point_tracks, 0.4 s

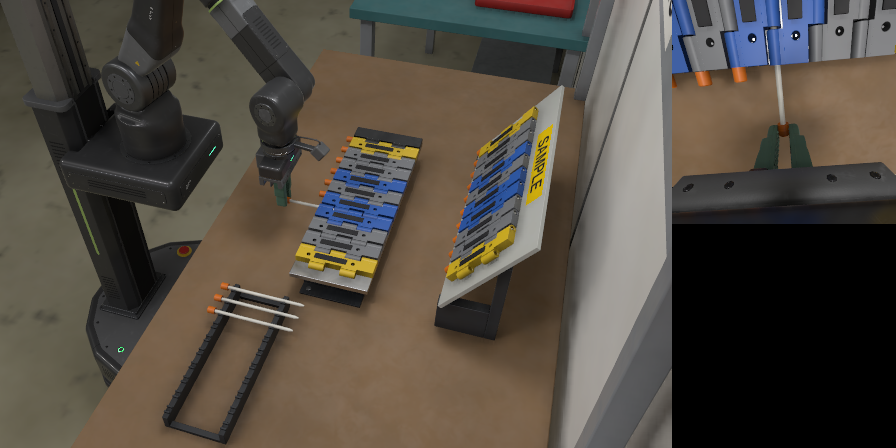R -106 -55 1385, 1 71 70, -30 67 -67, 12. Base. Camera 1009, -1 -71 -70
0: (278.7, 149.3, 1.301)
1: (285.6, 190.8, 1.396)
2: (280.0, 201.0, 1.374)
base: (0.000, 0.000, 0.000)

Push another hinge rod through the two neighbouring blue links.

0: (308.7, 155.2, 1.288)
1: (312.9, 198.7, 1.379)
2: (309.7, 205.2, 1.366)
